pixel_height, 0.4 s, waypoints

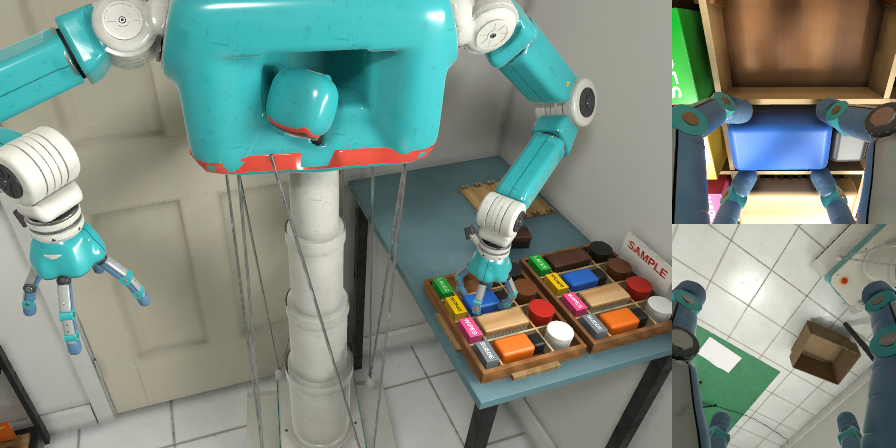R -331 537 527, 0 100 0, 99 0 13, 126, tips 0 -73 123, 72 0 123, 0 72 123, -72 0 123. L 300 822 822, 0 100 0, 47 0 88, 63, tips 0 38 122, 37 0 122, 0 -39 123, -38 0 123. Base. Camera 864, 0 61 79, 100 0 0

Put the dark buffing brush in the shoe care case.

R086302328t500500500i500500500r500500500 L485288064500501500503t500502500i502500500m500499500r498500500 B500500500
